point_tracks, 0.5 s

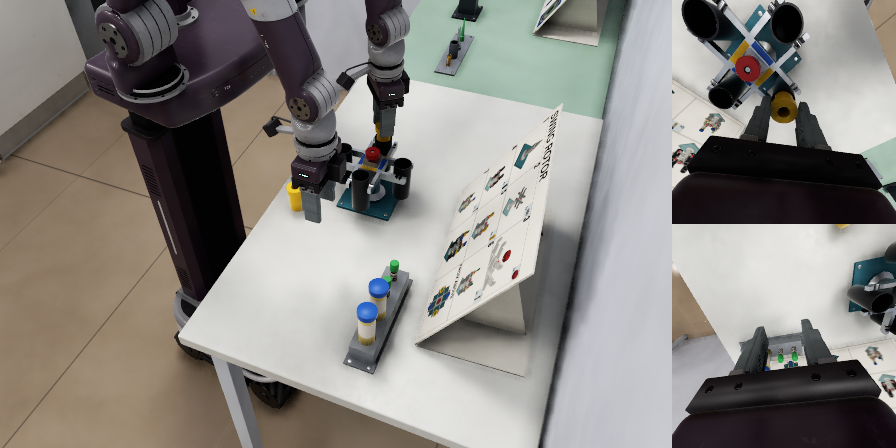R -28 -35 1043, 3 69 73, 40 -67 62, 48. L 99 -209 1252, 2 68 73, -24 -71 67, 36. Base. Camera 920, -3 -69 -73
0: (315.4, 149.8, 0.956)
1: (310.8, 216.1, 1.022)
2: (327.0, 190.7, 1.064)
10: (384.6, 73.9, 1.165)
11: (378.6, 115.6, 1.271)
12: (386.5, 131.5, 1.234)
base: (0.000, 0.000, 0.000)

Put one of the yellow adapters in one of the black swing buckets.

0: (315.5, 149.9, 0.956)
1: (310.8, 216.2, 1.022)
2: (327.0, 190.8, 1.064)
10: (384.1, 82.5, 1.179)
11: (378.9, 124.1, 1.283)
12: (385.6, 138.0, 1.250)
